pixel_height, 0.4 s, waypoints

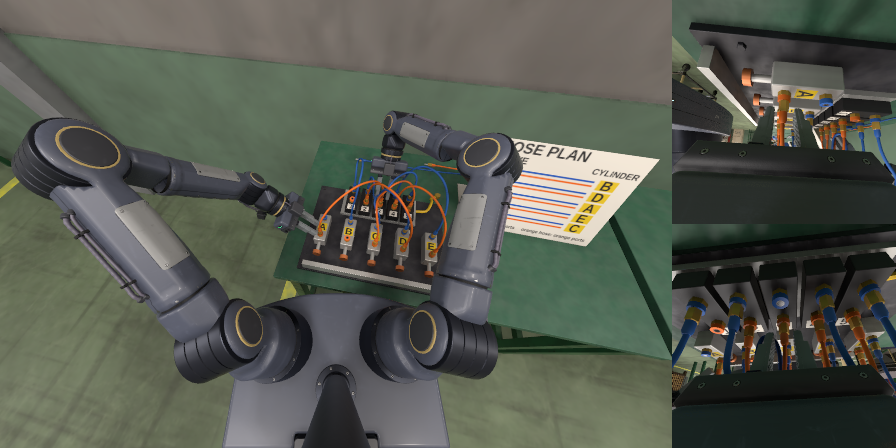R 159 616 468, -12 83 -55, 98 0 -21, 24. L -68 620 344, 72 68 -15, 20 0 98, 24. Base. Head 0 60. Camera 715, 0 87 50, 100 0 0

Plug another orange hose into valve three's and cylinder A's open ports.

R386177167527500494500 L305213152506499528500
